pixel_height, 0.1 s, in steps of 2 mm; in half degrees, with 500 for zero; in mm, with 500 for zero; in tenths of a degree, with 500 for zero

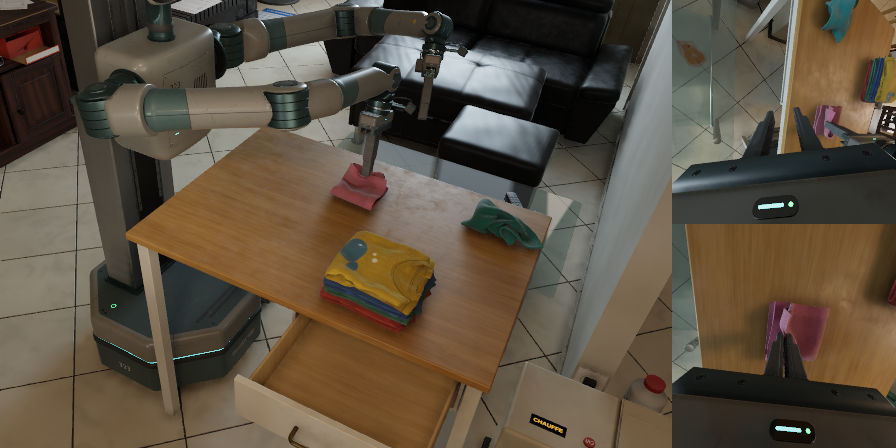R 154 913 1405, -8 96 -25, -45 -26 -85, 4. L 319 836 1604, -9 85 -52, -13 -52 -84, 36. Base. Camera 1728, 5 62 78, 100 -7 0

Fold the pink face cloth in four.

R367172401499500499496 L422114446500500500500 B500500500
